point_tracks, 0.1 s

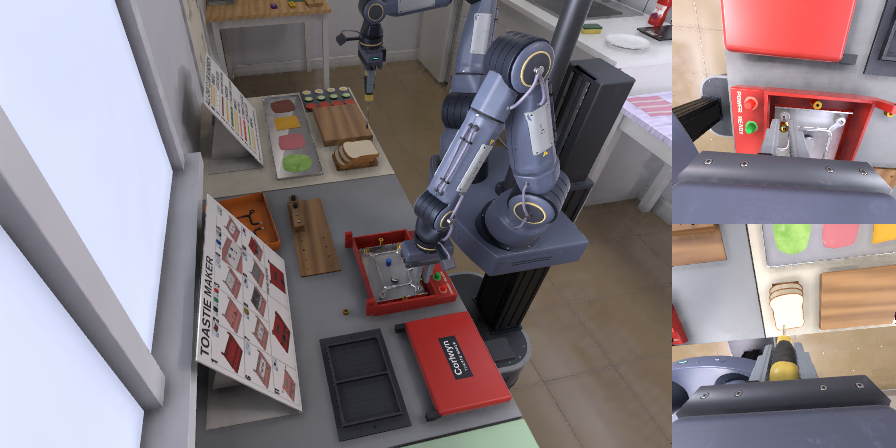R 101 -429 1298, 1 73 69, -20 -67 71, 29. L 211 133 1031, 1 73 68, -98 15 -14, 13. Base. Camera 1691, -1 -73 -69
0: (369.5, 45.4, 1.215)
1: (369.5, 88.3, 1.280)
2: (365.5, 81.3, 1.315)
10: (427.3, 242.9, 0.949)
11: (414.1, 278.0, 1.029)
12: (426.8, 275.8, 1.033)
base: (0.000, 0.000, 0.000)

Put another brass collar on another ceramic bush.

0: (369.3, 45.3, 1.215)
1: (368.2, 86.2, 1.290)
2: (366.6, 83.3, 1.305)
10: (427.1, 245.4, 0.953)
11: (416.3, 279.6, 1.034)
12: (424.0, 278.3, 1.037)
